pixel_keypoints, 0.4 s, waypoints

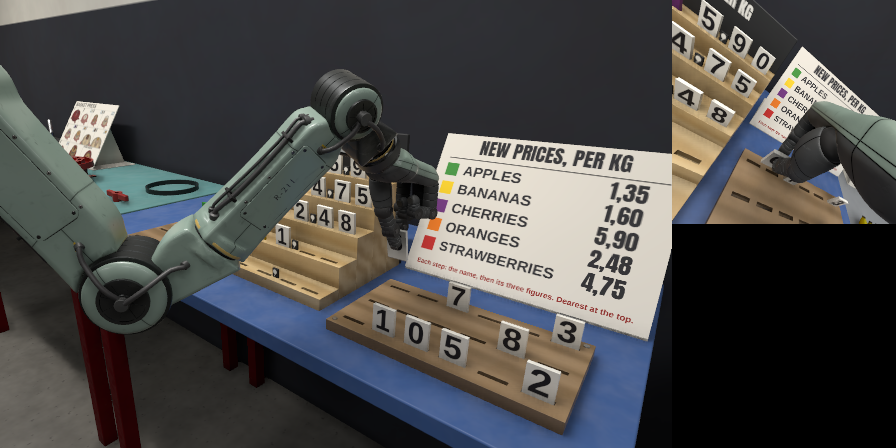R 105 17 714, 9 91 41, 69 -36 63, 0, tips 20 43 150, 22 63 150, 8 52 82, -14 50 73. Base. Camera 369, 2 -95 -31

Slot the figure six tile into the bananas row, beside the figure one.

R479390575481494569489489568t501507498i500498498m500500501r500500501 B500500500
